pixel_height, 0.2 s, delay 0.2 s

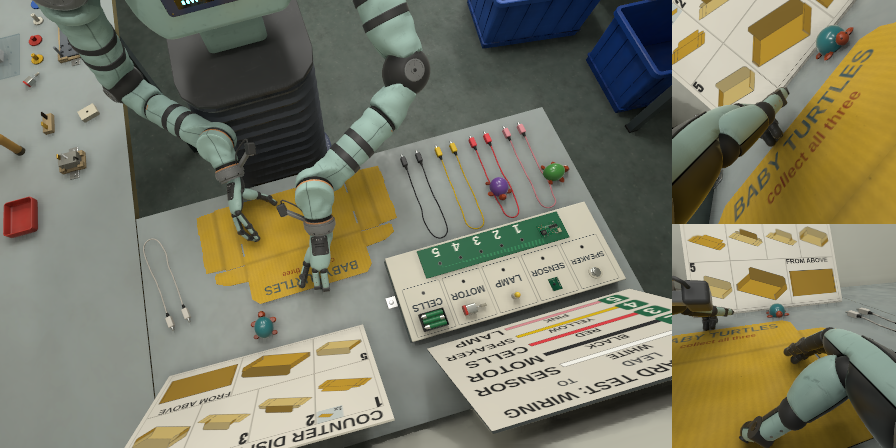R -215 839 306, 68 66 -32, -35 -10 -93, 81, tips 16 -7 103, 18 89 104, 4 89 105. L -81 855 183, 3 98 -21, -11 21 97, 0, tips 54 -80 67, 19 -68 88, 4 -73 95. Base. Camera 853, -5 94 33, 100 6 0

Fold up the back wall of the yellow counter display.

R265220002503500500488t488502500i500500500m492485501 L320269013500500500500t499500500m500508497 B500500500
